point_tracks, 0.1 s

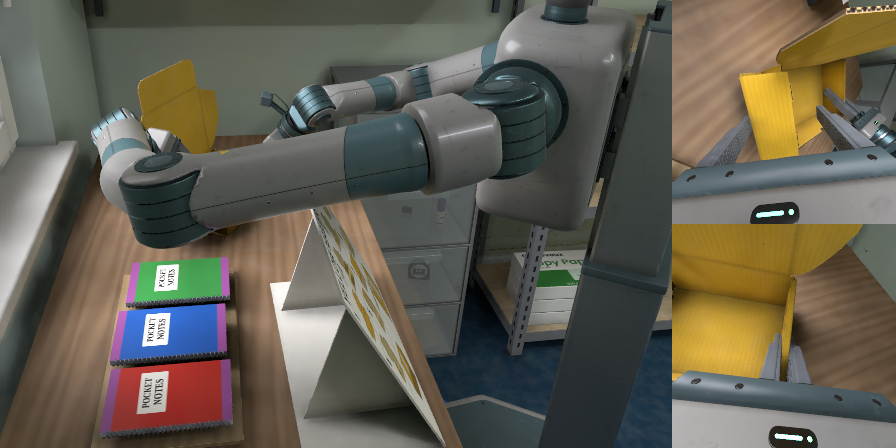R -206 -113 1557, -62 53 58, 35 -48 80, 9. L -302 -54 1328, 20 36 91, 30 -91 29, 112. Base. Camera 1492, 3 -87 -50
0: (276.0, 143.9, 1.487)
1: (244.0, 177.2, 1.546)
2: (249.8, 171.9, 1.569)
10: (156.2, 170.1, 1.219)
11: (194.9, 166.6, 1.348)
12: (170.8, 226.3, 1.309)
base: (0.000, 0.000, 0.000)

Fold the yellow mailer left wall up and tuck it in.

0: (275.4, 144.7, 1.486)
1: (244.7, 176.8, 1.550)
2: (248.7, 173.0, 1.566)
10: (162.1, 162.3, 1.220)
11: (197.7, 153.9, 1.347)
12: (176.8, 213.6, 1.320)
